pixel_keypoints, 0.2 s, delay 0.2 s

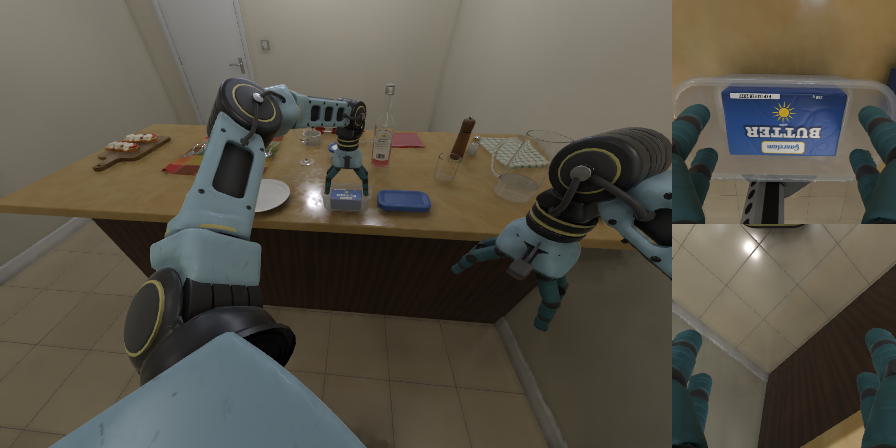R 277 104 377, 0 75 67, -64 -51 57, 112, tips 19 -66 131, 19 66 131, -19 66 131, -19 -66 131. L 34 -114 712, 0 75 66, 100 5 -6, 105, tips 19 61 131, 19 -60 131, -19 -60 131, -19 60 131. Camera 458, 0 -74 -67

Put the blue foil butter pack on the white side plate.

R706515499708634500625555500 L511397512530451511489449511t500500500i500500500m500500500r500500500
